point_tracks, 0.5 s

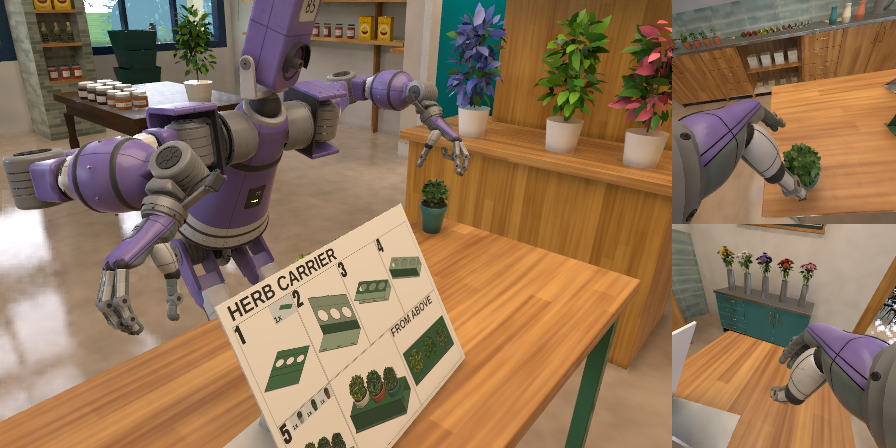R -242 124 680, 25 97 0, -66 17 -74, 39, tips 15 20 124, 21 74 125, 4 74 125, -13 75 121. L 283 -155 1389, -22 97 5, -87 -22 43, 96, tips 15 10 123, 24 -102 126, 6 -104 126, -10 -40 66. Base. Camera 588, 1 -92 -40
0: (130.4, 228.9, 0.680)
1: (172.5, 309.9, 0.702)
2: (131.5, 323.3, 0.658)
3: (0.015, 0.020, 0.124)
4: (0.021, 0.074, 0.125)
5: (0.004, 0.074, 0.125)
6: (-0.013, 0.075, 0.121)
10: (449.4, 122.4, 1.384)
11: (418.9, 162.2, 1.415)
12: (460.0, 169.6, 1.364)
13: (0.015, 0.010, 0.123)
14: (0.024, -0.102, 0.126)
15: (0.006, -0.104, 0.126)
16: (-0.010, -0.040, 0.066)
base: (0.000, 0.000, 0.000)

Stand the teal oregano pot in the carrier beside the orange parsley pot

0: (130.6, 229.3, 0.679)
1: (172.6, 310.3, 0.701)
2: (131.6, 323.9, 0.658)
3: (0.016, 0.020, 0.125)
4: (0.021, 0.075, 0.125)
5: (0.004, 0.073, 0.126)
10: (448.3, 122.1, 1.396)
11: (419.2, 162.4, 1.425)
12: (460.3, 168.5, 1.375)
14: (0.024, -0.104, 0.126)
